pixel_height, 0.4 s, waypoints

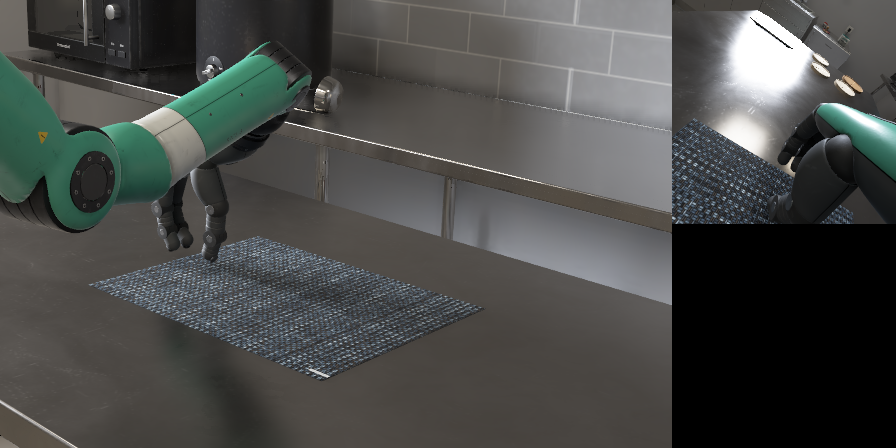R -174 462 1421, 0 100 0, -75 0 66, 43, tips 21 26 153, 30 90 155, 6 90 154. Camera 494, 1 29 96, 100 -4 0

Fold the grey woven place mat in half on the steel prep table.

R192248021500500500499t500500500i500501500m500500500
